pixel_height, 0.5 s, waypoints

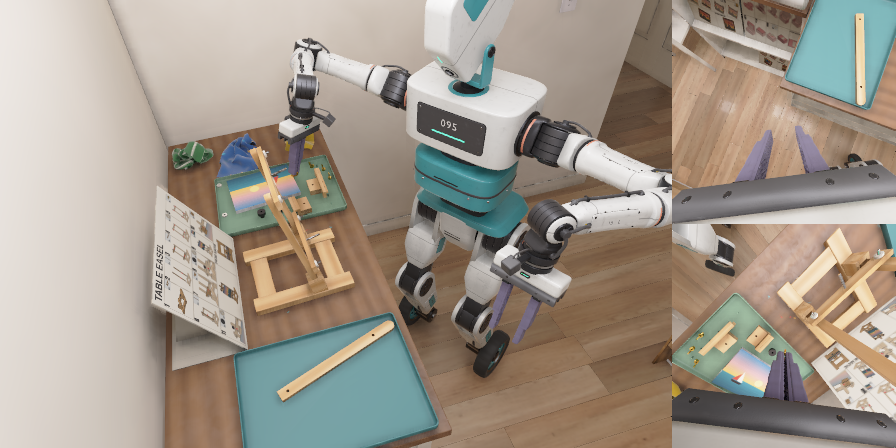R -195 826 1113, -25 97 -6, -56 -20 -81, 3. L 274 834 540, -18 97 -18, -70 0 72, 42. Base. Camera 1042, -6 69 72, 100 9 0

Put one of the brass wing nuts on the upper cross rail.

R307166261514456530501 L506328208
